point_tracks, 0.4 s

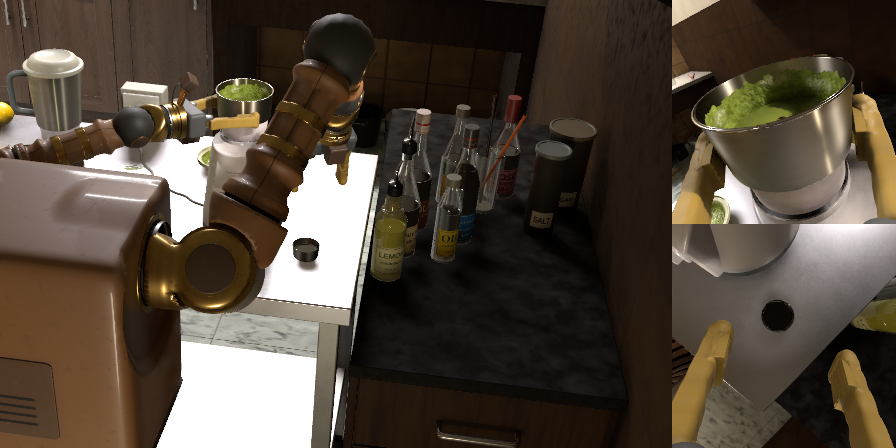R -33 -82 1634, -20 62 76, 92 -15 36, 78. L -185 -215 1706, 82 -22 53, 57 45 -68, 97. Camera 1857, 6 -85 -52
0: (329.7, 130.8, 1.543)
1: (291.4, 181.3, 1.616)
2: (341.9, 173.9, 1.651)
10: (178.5, 118.3, 1.642)
11: (252.4, 120.2, 1.666)
12: (221.5, 97.2, 1.746)

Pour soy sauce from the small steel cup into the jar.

0: (329.6, 130.8, 1.543)
1: (291.3, 181.3, 1.616)
2: (341.9, 173.9, 1.651)
10: (178.2, 119.9, 1.643)
11: (250.4, 120.6, 1.671)
12: (222.8, 100.0, 1.743)
